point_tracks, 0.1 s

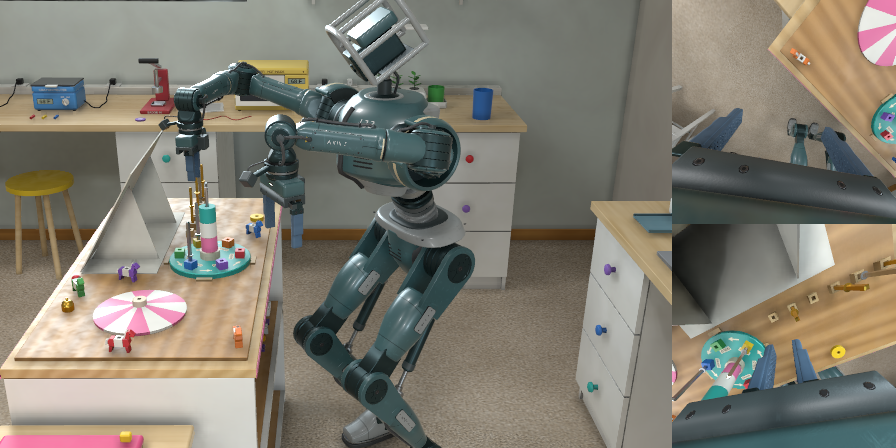R -390 -135 2194, 0 93 37, 21 -37 91, 24. L -108 15 1636, 0 93 38, -51 -33 80, 110. Base. Camera 887, 0 -93 -38
0: (189.8, 131.4, 2.149)
1: (189.9, 176.3, 2.174)
2: (195.8, 171.4, 2.214)
10: (280.7, 174.8, 1.591)
11: (268.0, 220.1, 1.688)
12: (296.8, 241.5, 1.584)
base: (0.000, 0.000, 0.000)

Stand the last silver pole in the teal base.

0: (191.3, 127.0, 2.200)
1: (191.8, 171.0, 2.225)
2: (196.6, 166.2, 2.265)
